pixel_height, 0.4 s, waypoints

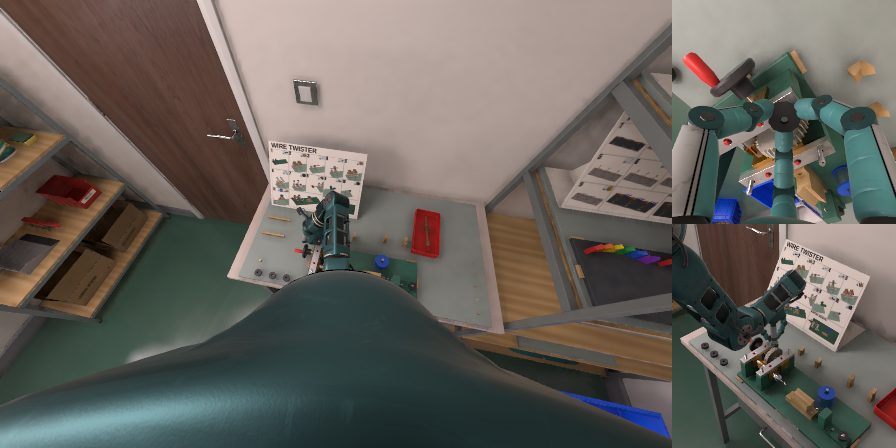R -67 795 378, 0 100 0, 97 0 25, 22, tips 0 -19 151, 17 10 151, -16 9 151. Base. Camera 919, 0 87 50, 100 0 0

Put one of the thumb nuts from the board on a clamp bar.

R318240125501578500485t500523487i473483481m527482480 B500500500
